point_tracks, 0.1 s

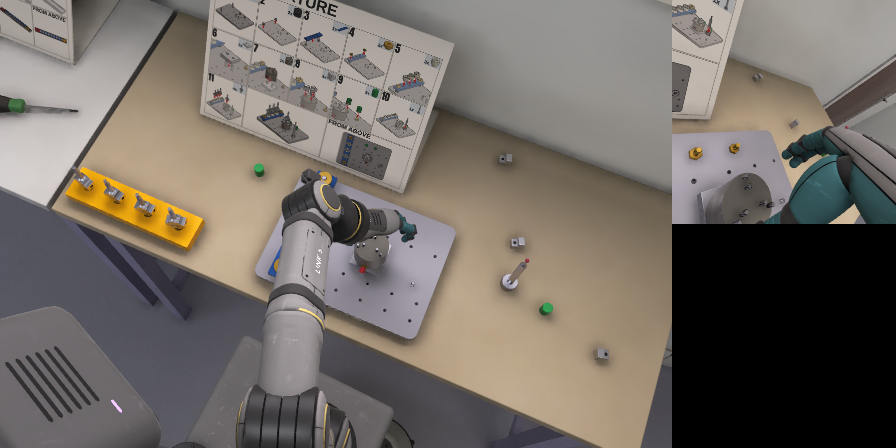R 67 21 1084, -1 37 93, 98 -16 8, 76, tips 13 -5 104, 18 84 105, 4 84 105. Base. Camera 1126, 1 -38 -93
0: (382.3, 206.7, 0.972)
1: (347.2, 240.7, 1.080)
2: (405.6, 231.2, 1.088)
3: (0.013, -0.005, 0.104)
4: (0.018, 0.084, 0.105)
5: (0.004, 0.084, 0.105)
base: (0.000, 0.000, 0.000)

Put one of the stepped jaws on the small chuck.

0: (389.3, 203.4, 0.970)
1: (354.2, 235.9, 1.079)
2: (410.1, 229.9, 1.085)
3: (0.013, 0.000, 0.104)
4: (0.018, 0.080, 0.105)
5: (0.004, 0.082, 0.105)
